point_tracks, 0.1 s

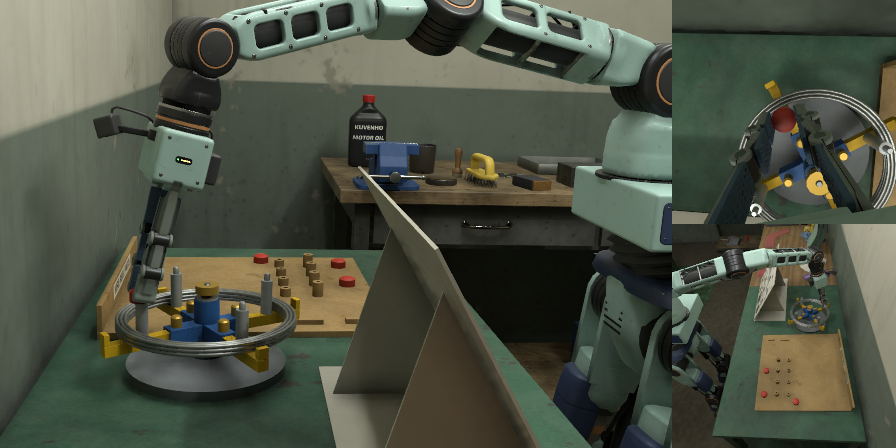R -226 66 940, -26 96 11, -39 -21 90, 27. Base. Camera 1249, 4 -98 -21
0: (167.5, 180.8, 0.927)
1: (146.9, 284.7, 0.919)
2: (140.2, 274.0, 0.961)
base: (0.000, 0.000, 0.000)

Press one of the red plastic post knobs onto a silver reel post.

0: (167.5, 182.5, 0.928)
1: (148.0, 288.1, 0.913)
2: (139.2, 274.1, 0.968)
